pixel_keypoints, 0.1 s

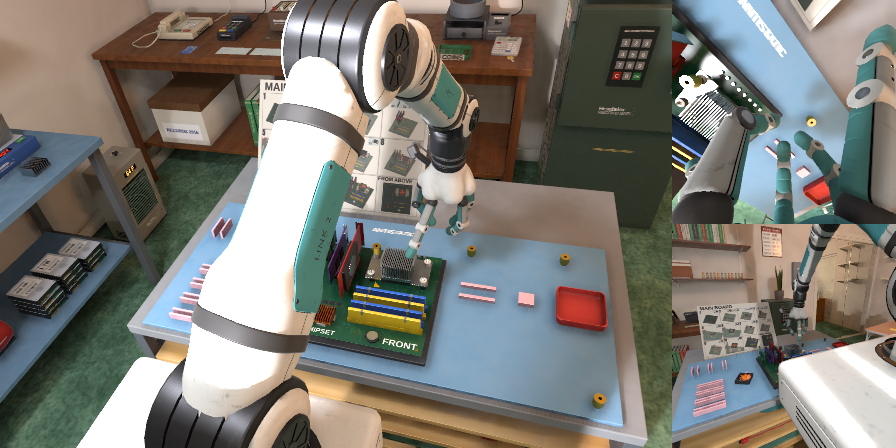R 213 -4 1012, 9 70 71, 92 21 -32, 26, tips 0 -21 147, 111 -36 131, 12 17 147, -12 17 146, -111 -36 131. Base. Camera 792, -10 -75 -65

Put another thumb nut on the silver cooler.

R620428504605489509628504498t500500500i502499498m500500500r500501500l497499497 B500500500
